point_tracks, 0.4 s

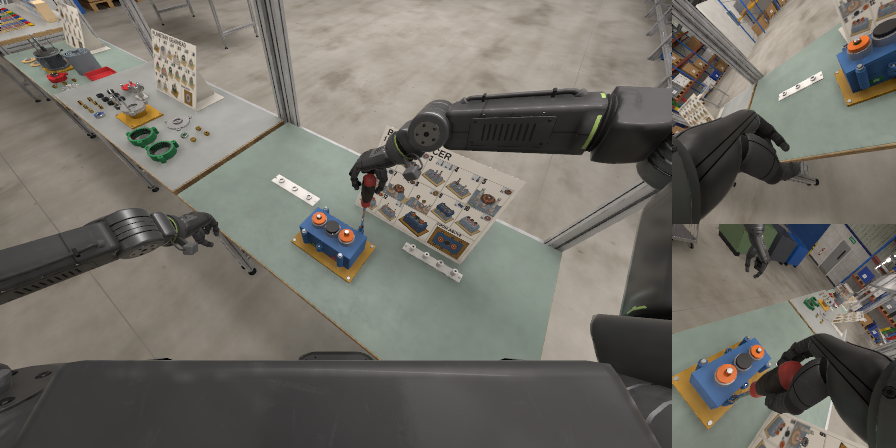R 78 -90 549, 3 56 83, -92 -31 24, 37, tips 13 15 105, 20 65 106, 5 64 105, -8 35 53, -18 34 48. L -323 37 587, 0 56 83, -17 82 -55, 10, tips 13 -24 105, 13 -56 106, 5 -37 62, -9 -34 55, -18 -33 50. Base. Head 0 56. Camera 1550, 0 -56 -83
0: (372.0, 144.3, 0.449)
1: (378.1, 189.2, 0.542)
2: (355.9, 183.0, 0.556)
3: (0.013, 0.015, 0.105)
4: (0.020, 0.065, 0.106)
5: (0.005, 0.064, 0.105)
6: (-0.008, 0.035, 0.053)
7: (-0.018, 0.034, 0.048)
10: (186.8, 209.3, 0.487)
11: (209.1, 242.1, 0.579)
12: (214.5, 232.4, 0.595)
13: (0.013, -0.024, 0.105)
14: (0.013, -0.056, 0.106)
15: (0.005, -0.037, 0.062)
16: (-0.009, -0.034, 0.055)
17: (-0.018, -0.033, 0.050)
base: (0.000, 0.000, 0.000)
head: (0.001, 0.976)

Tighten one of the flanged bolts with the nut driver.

0: (373.8, 144.4, 0.448)
1: (376.4, 181.6, 0.556)
2: (357.4, 190.6, 0.540)
3: (0.012, 0.015, 0.105)
4: (0.020, 0.064, 0.106)
6: (-0.008, 0.034, 0.054)
7: (-0.018, 0.034, 0.049)
10: (187.2, 209.1, 0.488)
11: (209.5, 242.0, 0.579)
12: (214.8, 232.4, 0.595)
13: (0.013, -0.023, 0.105)
14: (0.013, -0.055, 0.106)
15: (0.005, -0.036, 0.062)
head: (-0.002, 0.976)
